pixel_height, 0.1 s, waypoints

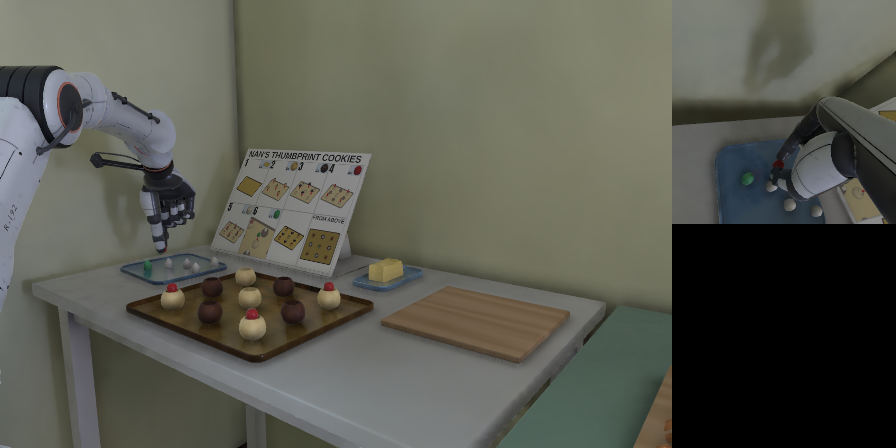R -411 282 1234, 0 100 0, -10 0 100, 1, tips 22 50 176, 23 83 178, 10 62 92, -14 58 82, -30 59 74. Base. Camera 343, 0 19 98, 100 1 0

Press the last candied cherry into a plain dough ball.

R181233091500501500499t501510497i502491497m500502497r499502499l500500499 B500500500
